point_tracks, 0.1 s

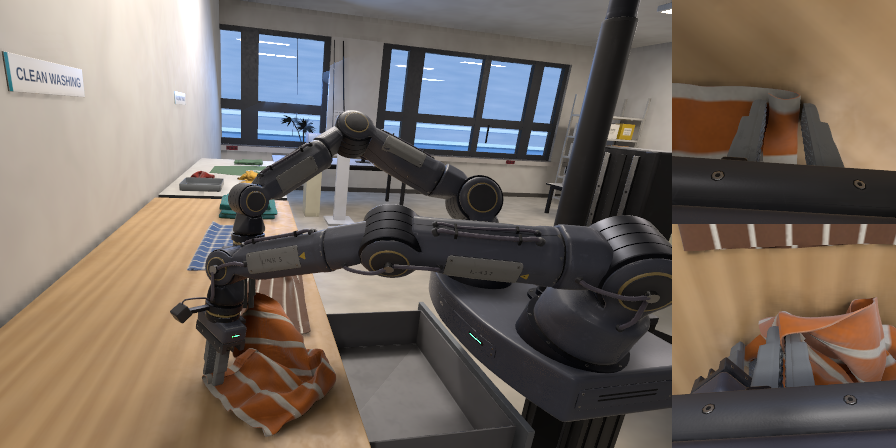R -192 170 818, -4 99 15, 98 1 22, 2. L -241 294 737, -19 97 15, -68 -24 69, 29. Base. Camera 1318, 7 -96 -28
0: (247.2, 246.8, 0.801)
1: (241.6, 300.8, 0.816)
2: (252.2, 300.4, 0.821)
10: (221.4, 315.3, 0.718)
11: (207.1, 365.9, 0.753)
12: (218.4, 378.8, 0.720)
base: (0.000, 0.000, 0.000)

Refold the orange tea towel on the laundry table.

0: (247.2, 246.8, 0.800)
1: (242.2, 300.7, 0.816)
2: (251.6, 300.4, 0.820)
10: (221.1, 315.2, 0.718)
11: (207.4, 366.5, 0.752)
12: (217.9, 378.2, 0.721)
